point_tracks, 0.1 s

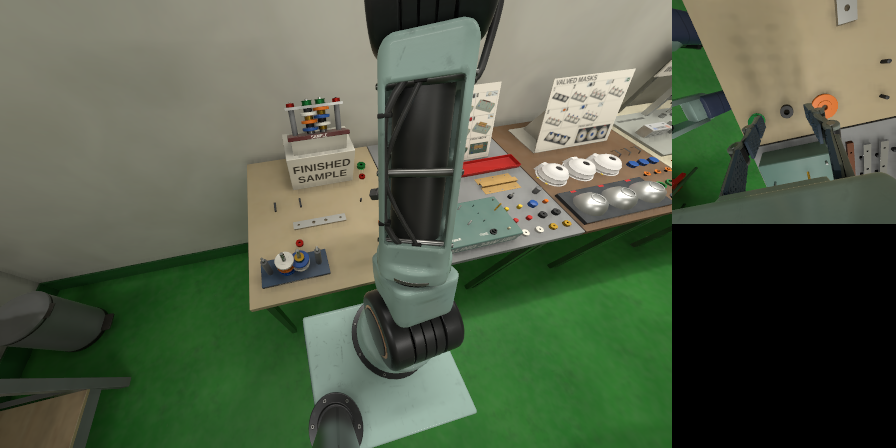R 183 18 728, 0 57 82, -23 -80 56, 70. Base. Camera 704, 0 -56 -83
0: (400.3, 205.1, 0.629)
1: (396.6, 240.2, 0.703)
2: (386.3, 217.8, 0.753)
base: (0.000, 0.000, 0.000)

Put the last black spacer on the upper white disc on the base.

0: (403.9, 206.3, 0.637)
1: (399.8, 240.8, 0.712)
2: (389.5, 218.4, 0.761)
